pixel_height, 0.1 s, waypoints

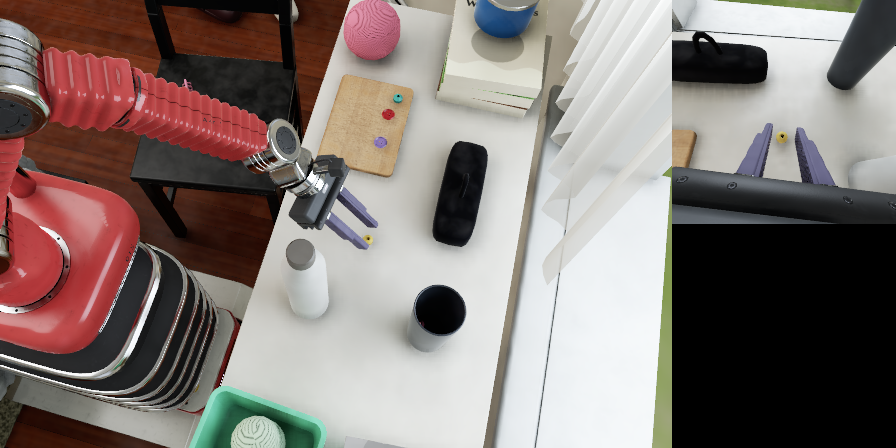R 44 1070 423, 59 77 -25, -39 0 -92, 36. Camera 1113, -1 92 38, 100 1 0

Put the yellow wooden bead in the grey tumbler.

R366236027500500501500
